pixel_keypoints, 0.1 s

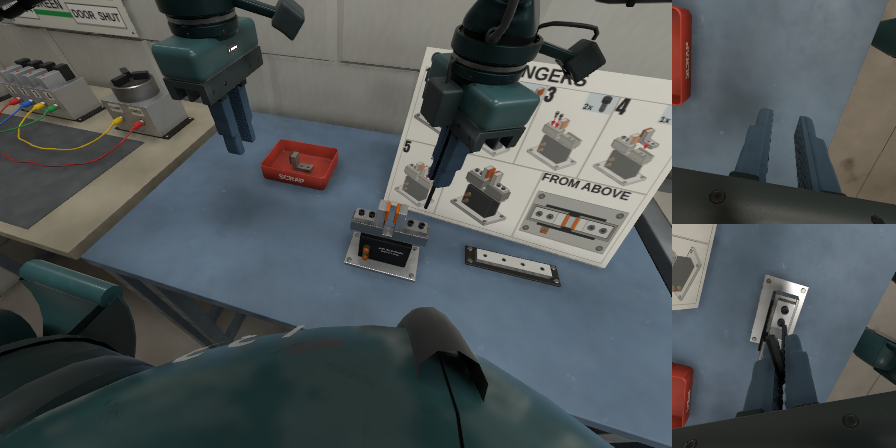R 134 -64 341, -2 64 77, 21 75 -63, 5. L -127 -114 357, 0 64 77, -30 73 -61, 20. Base. Head 17 50. Camera 1280, 0 -64 -76

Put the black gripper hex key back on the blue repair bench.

R660252461600406463610420474 L374210489403386487419358496
